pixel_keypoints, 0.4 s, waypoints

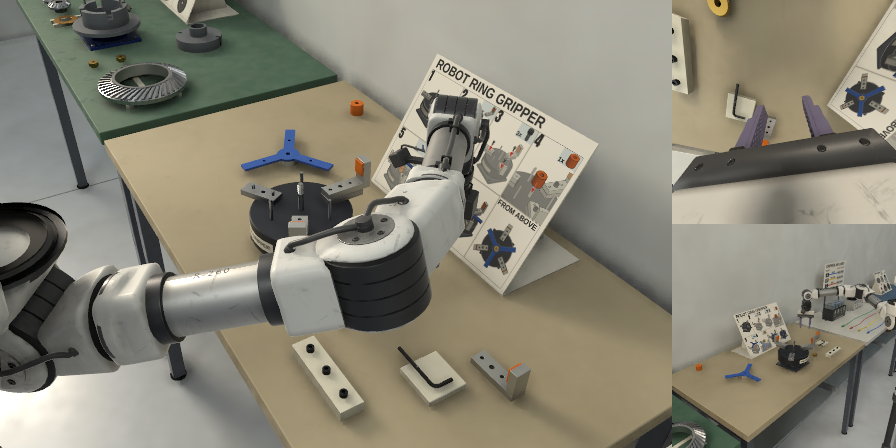R 162 37 1020, 0 79 61, 44 -55 71, 50. Base. Camera 796, 1 -80 -61

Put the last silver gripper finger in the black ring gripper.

R667555440638662451671631437 B500500500
